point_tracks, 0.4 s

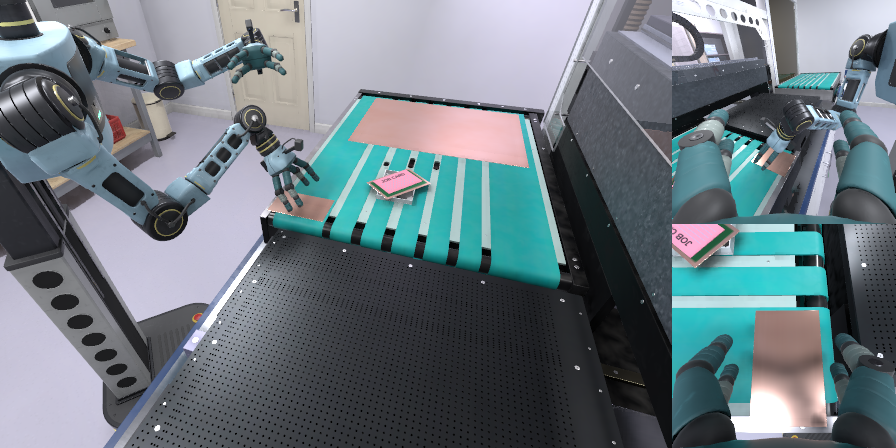R -90 -88 937, 54 74 39, -30 61 -73, 107, tips 19 -61 131, 19 61 131, -19 62 131, -19 -61 131. L -211 -417 938, 19 68 -71, -98 20 -7, 112, tips 19 66 131, 19 -66 131, -19 -66 131, -19 66 131. Camera 574, 1 -77 -64
0: (274.1, 153.8, 0.890)
1: (309.9, 178.3, 0.984)
2: (292.2, 203.8, 0.891)
3: (0.019, -0.061, 0.131)
4: (0.019, 0.061, 0.131)
5: (-0.019, 0.062, 0.131)
6: (-0.019, -0.061, 0.131)
10: (255.1, 53.1, 1.023)
11: (231.9, 72.0, 0.933)
12: (280.6, 63.7, 0.942)
13: (0.019, 0.066, 0.131)
14: (0.019, -0.066, 0.131)
15: (-0.019, -0.066, 0.131)
16: (-0.019, 0.066, 0.131)

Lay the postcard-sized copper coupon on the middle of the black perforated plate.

0: (274.5, 154.2, 0.892)
1: (310.1, 178.8, 0.986)
2: (292.4, 204.2, 0.892)
3: (0.019, -0.062, 0.131)
10: (255.1, 53.0, 1.022)
11: (232.0, 72.0, 0.933)
12: (280.7, 63.7, 0.942)
